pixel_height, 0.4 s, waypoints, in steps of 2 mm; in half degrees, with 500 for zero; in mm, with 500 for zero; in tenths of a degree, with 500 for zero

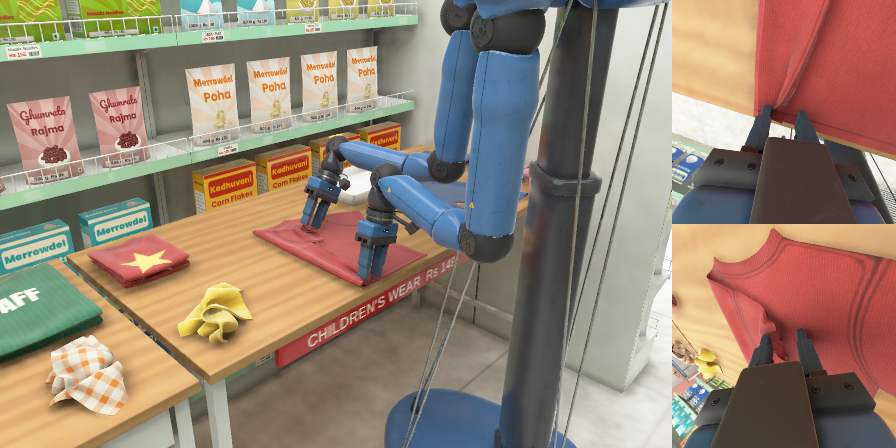R -79 624 1460, -37 86 -35, 62 51 59, 36. L 73 628 1169, -17 97 -17, 70 24 67, 36. Base. Camera 1454, -1 40 92, 100 1 0

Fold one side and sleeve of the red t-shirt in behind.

R323216414523499477500 L385262413519500483500 B500500500
